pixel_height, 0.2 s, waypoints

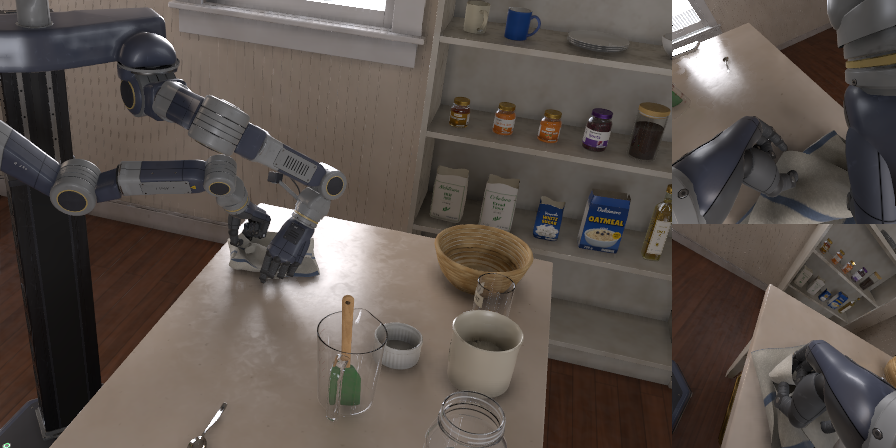R -148 885 1482, -5 100 -7, 56 9 82, 0, tips 18 38 106, 19 51 108, 6 45 62, -10 43 56, -22 42 51. L -80 886 1382, -28 93 22, 35 -11 93, 20, tips 15 -23 124, 15 -72 126, 6 -44 74, -10 -40 66, -22 -39 59. Camera 904, 4 48 88, 100 -7 0

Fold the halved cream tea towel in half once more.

R242245019501501499501t503523484i505479483m500500501r500500500l500500500 L269270018500500500493t500496500i500506500m500500500r500500500l500500500
